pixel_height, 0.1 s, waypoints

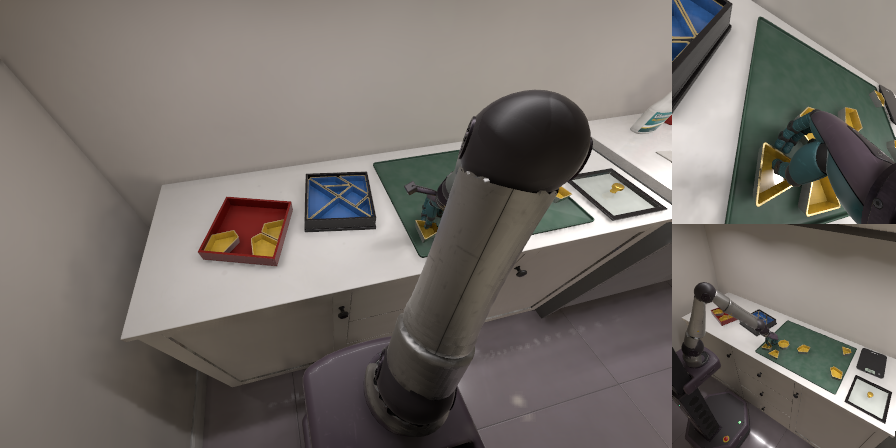R 279 623 518, -3 99 -14, 21 14 97, 15, tips 15 32 124, 24 62 125, 7 62 125, -10 40 66, -21 39 60. Base. Camera 651, 0 77 63, 100 0 0

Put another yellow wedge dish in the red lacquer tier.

R426221028500500500495t500504500i500495500m499496500r500500499l500501498 B500500500
